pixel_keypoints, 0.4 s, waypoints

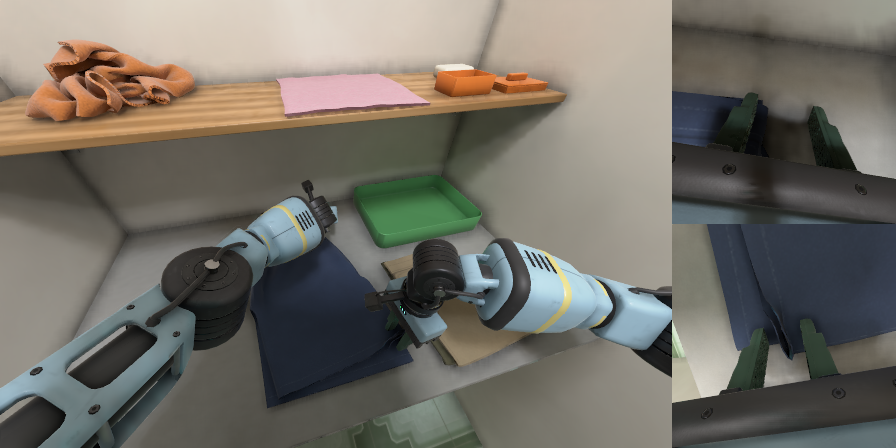R 126 229 496, -13 77 63, -38 -62 68, 32. L -63 -21 772, -10 0 99, 99 -8 10, 50. Base. Head -3 42. Camera 1322, 0 -74 -67

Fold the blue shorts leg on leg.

R580615500566678508555649493 L480487501489489500471490502 B500500500 E499500
